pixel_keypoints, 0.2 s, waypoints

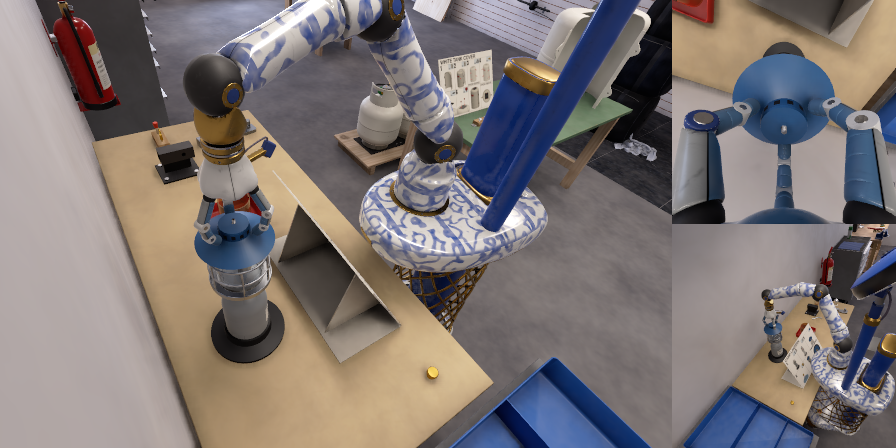R -178 1 636, -10 70 71, 40 68 -61, 64, tips 0 -40 147, 34 20 146, -35 21 146. Base. Camera 839, 10 -70 -71

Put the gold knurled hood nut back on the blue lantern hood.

R391413494392472497404524492t500501500i500501500m500500500 B500500500
